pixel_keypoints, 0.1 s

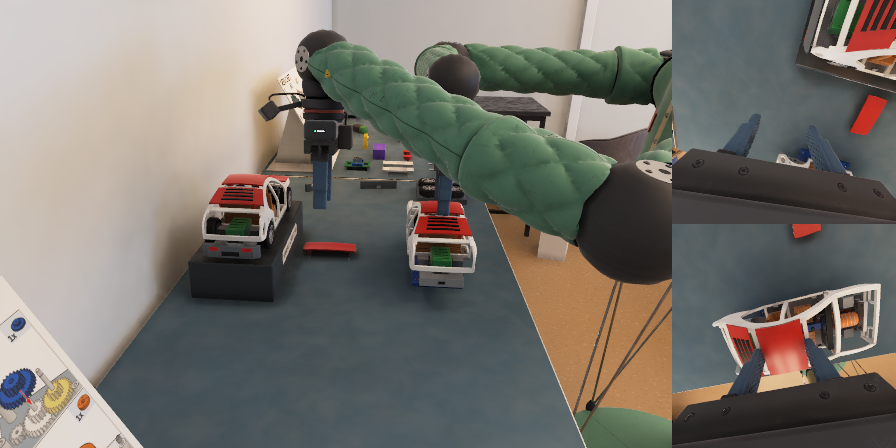R 187 -39 1004, -1 93 38, 10 -37 92, 56. L -21 -43 900, -2 97 22, 8 -22 97, 64. Camera 1336, 1 -93 -38

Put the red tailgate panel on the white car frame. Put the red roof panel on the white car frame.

R609367501606480494601454507 L487344500488452500483465500
